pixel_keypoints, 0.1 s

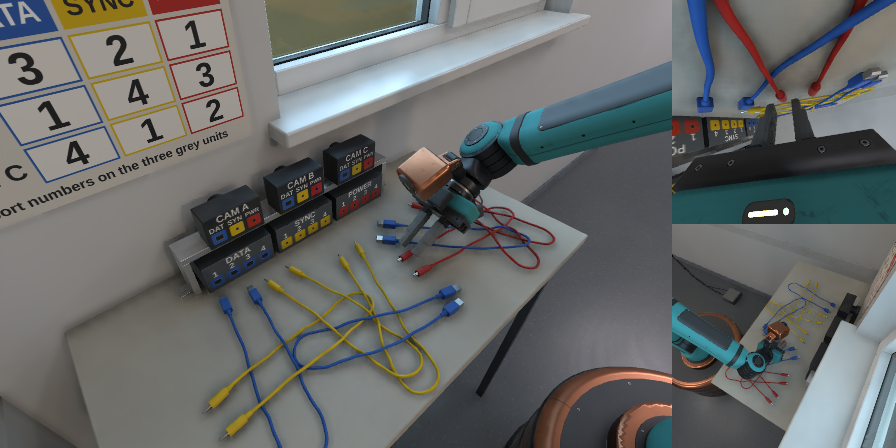R 142 39 669, -63 77 6, 58 52 -62, 22. Camera 506, -3 -75 -66

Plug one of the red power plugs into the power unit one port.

R613464512565528512580547512
